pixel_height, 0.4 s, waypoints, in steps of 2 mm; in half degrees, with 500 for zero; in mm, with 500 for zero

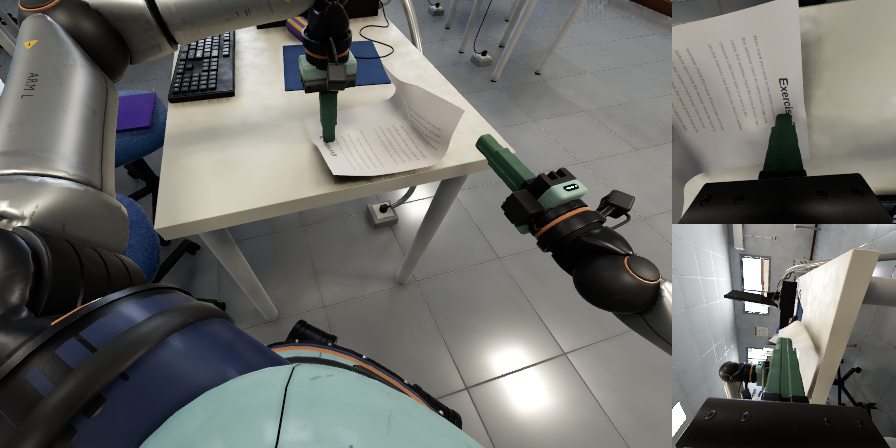R 228 272 329, -32 -2 95, -1 100 1, 0. L -14 331 429, -1 100 1, -97 0 -26, 0. Camera 1084, 0 83 56, 100 0 0

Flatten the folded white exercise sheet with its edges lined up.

R471121405500500500500 L328135375500500500501
